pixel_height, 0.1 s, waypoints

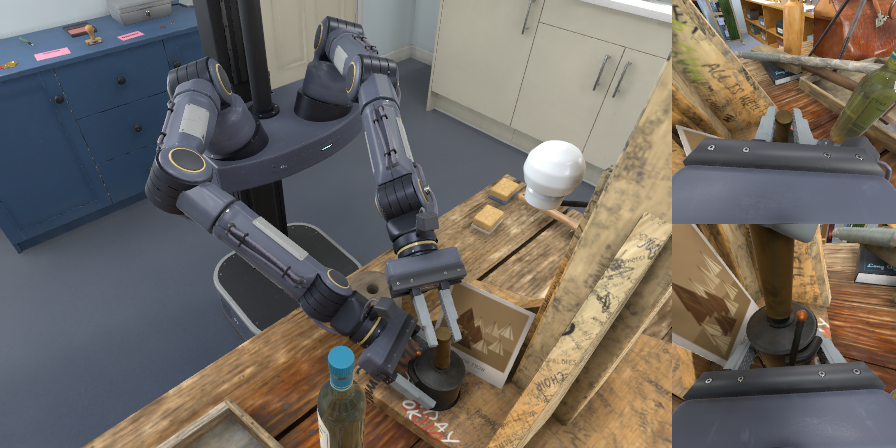R 152 687 379, 79 43 -43, -48 1 -88, 78. L 146 563 377, 20 39 -90, -98 11 -17, 24. Camera 748, -1 67 74, 100 1 0

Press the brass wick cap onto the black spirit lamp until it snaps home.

R434378059500500501496 L444335181500500507477
